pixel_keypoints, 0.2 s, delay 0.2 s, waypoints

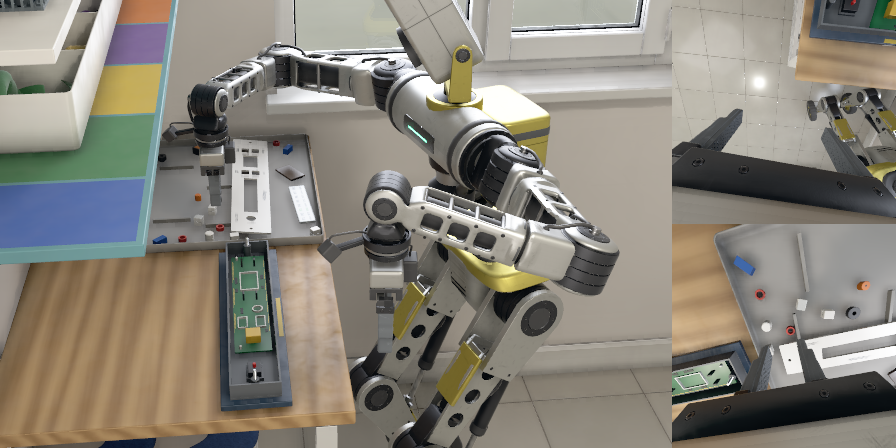R -246 -60 2043, 1 86 51, -9 -50 86, 36. L 73 143 1489, 1 86 51, 4 -51 86, 110. Base. Camera 1075, -1 -86 -51

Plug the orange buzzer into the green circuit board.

R368367521372454521372438518 L550539501547604501549680500
